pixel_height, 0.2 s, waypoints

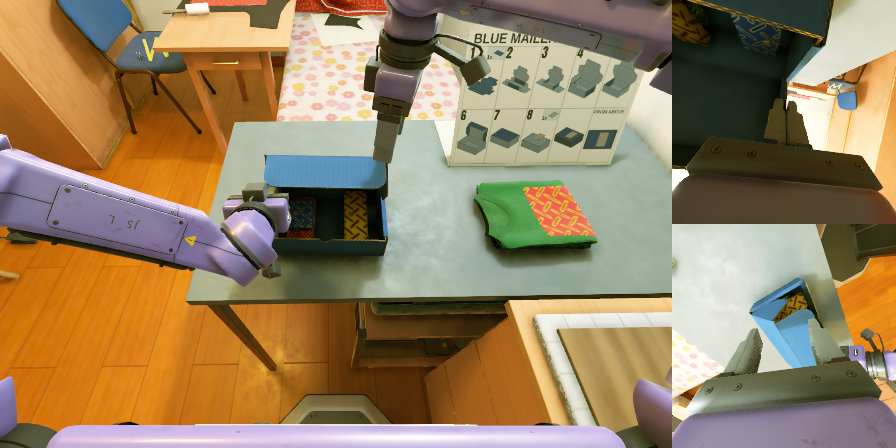R 83 319 387, -2 100 -5, -33 -5 -94, 65. L -125 437 379, -2 48 87, -100 2 -3, 6. Base. Head 0 55. Camera 570, 0 82 57, 100 0 0

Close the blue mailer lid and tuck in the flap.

R345146230478468503500 L268191132500500500494 B500500500
